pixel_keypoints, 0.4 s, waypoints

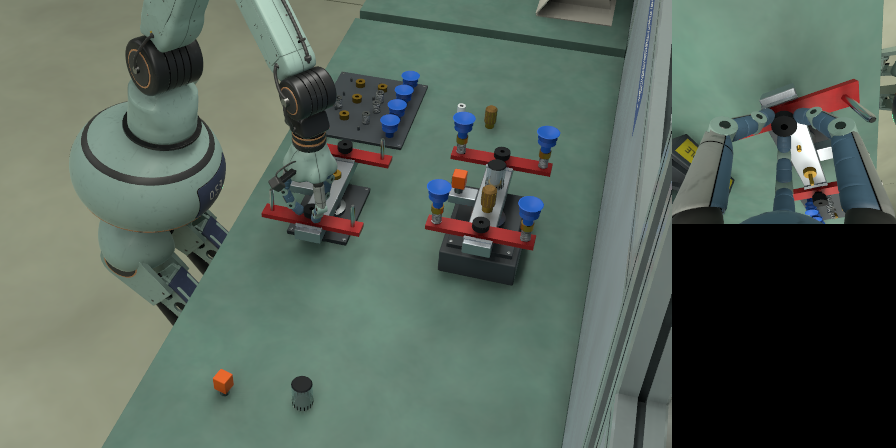R -45 -29 1737, 1 75 66, -37 -61 70, 26, tips 0 -21 147, 18 11 147, -18 11 147. Base. Camera 1230, -1 -75 -66

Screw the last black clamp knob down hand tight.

R473398500475483503474468497t500526486i469482478m531482478 B500500500
